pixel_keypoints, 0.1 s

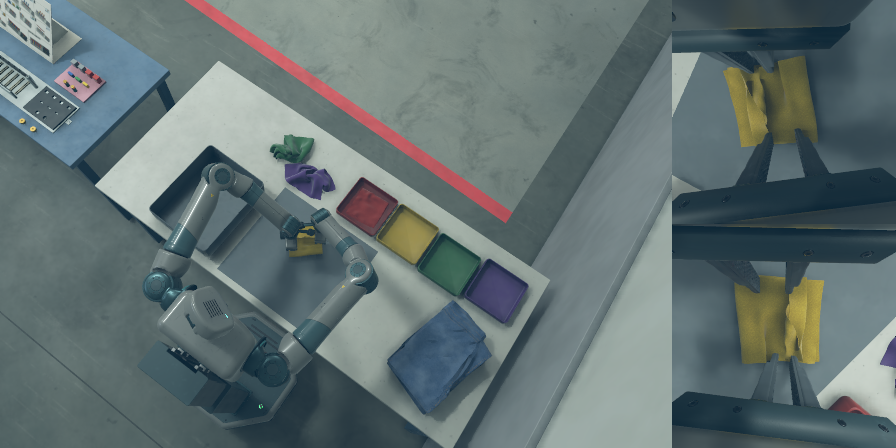R -65 60 2271, -3 31 95, 6 -95 31, 21. L -191 85 2255, -4 31 95, 6 95 -30, 40. Base. Camera 2976, 5 -34 -94

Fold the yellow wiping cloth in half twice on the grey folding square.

R484508502484528501485510503 L455517502456540501456517503 B500500500
